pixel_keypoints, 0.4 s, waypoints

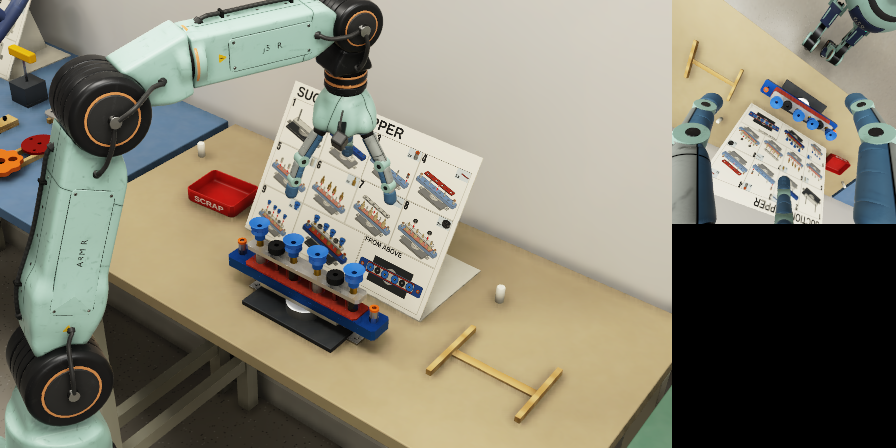R 10 -69 1449, -2 81 58, -82 -35 46, 142, tips 0 -82 147, 71 41 147, -71 41 147. Base. Camera 1966, 2 -82 -58

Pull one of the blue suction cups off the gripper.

R508320504552454503462401503 B567539401
